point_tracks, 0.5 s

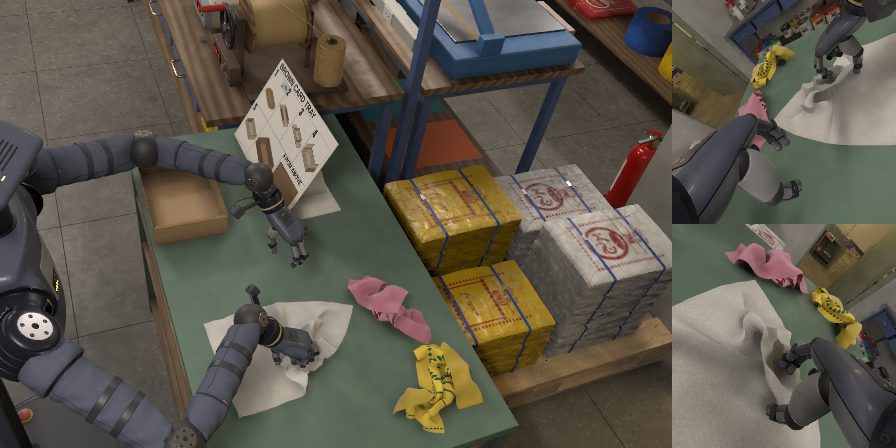R -105 321 1642, -11 69 71, 97 -9 23, 49, tips 15 15 125, 24 78 125, 6 79 125, -10 40 66, -22 40 57. L -130 81 1745, -11 69 71, -82 -47 32, 48, tips 15 -15 124, 24 -78 125, 7 -78 125, -10 -40 66, -22 -39 60. Base. Camera 2270, 11 -69 -72
0: (294.4, 328.2, 1.557)
1: (276.9, 359.6, 1.634)
2: (305.1, 355.8, 1.650)
3: (0.015, 0.015, 0.125)
4: (0.024, 0.078, 0.125)
5: (0.006, 0.079, 0.125)
6: (-0.010, 0.040, 0.066)
7: (-0.022, 0.040, 0.057)
10: (286.7, 222.2, 1.659)
11: (273.1, 248.5, 1.756)
12: (294.6, 261.4, 1.734)
13: (0.015, -0.015, 0.124)
14: (0.024, -0.078, 0.125)
15: (0.007, -0.078, 0.125)
16: (-0.010, -0.040, 0.066)
17: (-0.022, -0.039, 0.060)
base: (0.000, 0.000, 0.000)

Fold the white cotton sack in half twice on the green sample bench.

0: (294.4, 325.9, 1.551)
1: (276.8, 357.5, 1.629)
2: (305.3, 353.6, 1.645)
3: (0.015, 0.014, 0.124)
4: (0.024, 0.078, 0.126)
5: (0.006, 0.078, 0.125)
7: (-0.021, 0.039, 0.059)
10: (284.7, 222.7, 1.656)
11: (271.1, 249.3, 1.752)
12: (292.9, 261.8, 1.731)
14: (0.023, -0.078, 0.125)
16: (-0.010, -0.041, 0.065)
17: (-0.021, -0.039, 0.059)
